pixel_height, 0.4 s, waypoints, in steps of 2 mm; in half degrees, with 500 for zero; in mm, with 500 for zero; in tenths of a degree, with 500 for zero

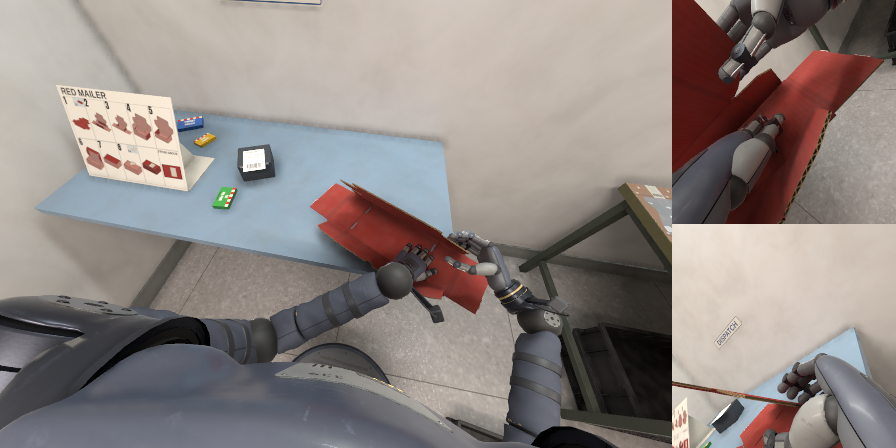R 290 490 271, -93 8 36, 33 -25 91, 44, tips 15 17 124, 21 76 126, 4 77 125, -13 77 121, -27 79 109. L 205 624 245, 0 100 9, -73 6 -68, 30, tips 55 -104 74, 27 -143 96, 4 -154 101, -18 -145 97, -40 -123 85. Base. Camera 1406, 0 82 58, 100 0 0

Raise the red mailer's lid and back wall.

R446256449504500497499t500500500i500499500m500500500r501498501l500500500 L403279386494501506486t500500500i500500500m504520518r500500500l500499499
